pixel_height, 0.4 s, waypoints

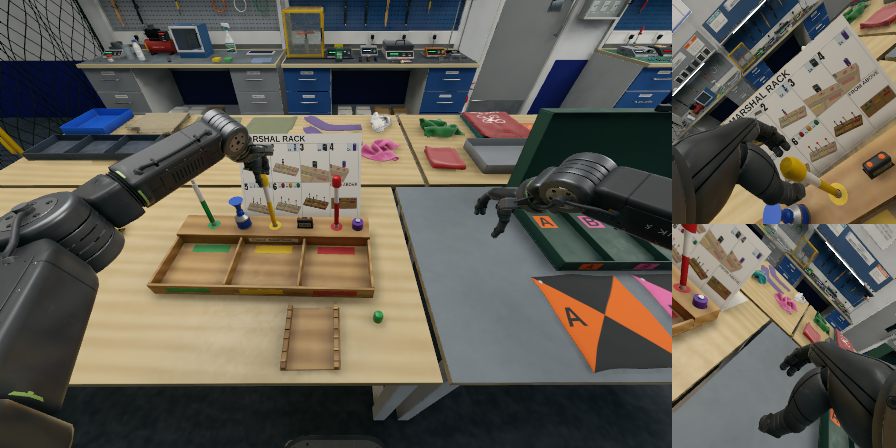R 347 395 400, 0 100 0, -1 0 100, 60, tips 12 3 104, 20 76 105, 5 75 105, -9 34 55, -18 32 50. L -203 392 572, 4 100 2, 2 2 -100, 43, tips 12 -11 105, 20 -67 106, 5 -67 105, -8 -34 55, -18 -33 50. Base. Head 0 45. Camera 636, 0 71 70, 100 0 0

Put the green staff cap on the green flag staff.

R487221241500500500501t500500500i500500500m500500500r500500500l500500500 L262174273499508502501t500500500i500500500m500500500l500500500 B500500500
